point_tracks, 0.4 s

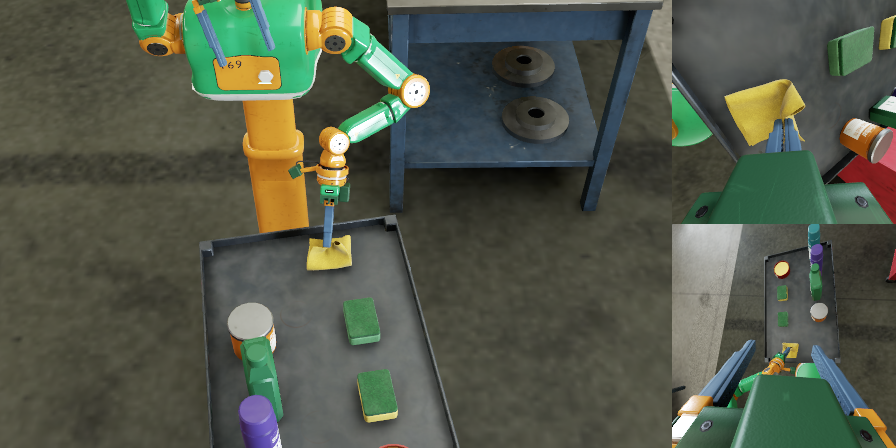R -158 -300 1434, 33 87 37, -94 26 23, 80. L -19 37 1838, -7 94 33, -8 33 -94, 2. Camera 2271, -4 -67 -74
0: (218.0, -17.2, 1.390)
1: (270.8, 41.4, 1.423)
2: (218.1, 59.1, 1.445)
10: (329.9, 188.3, 1.798)
11: (325.9, 241.5, 1.827)
12: (326.8, 238.0, 1.848)

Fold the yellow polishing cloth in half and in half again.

0: (218.0, -17.3, 1.390)
1: (270.8, 41.3, 1.423)
2: (218.1, 59.0, 1.446)
10: (330.0, 182.6, 1.834)
11: (325.8, 234.8, 1.864)
12: (326.1, 231.1, 1.887)
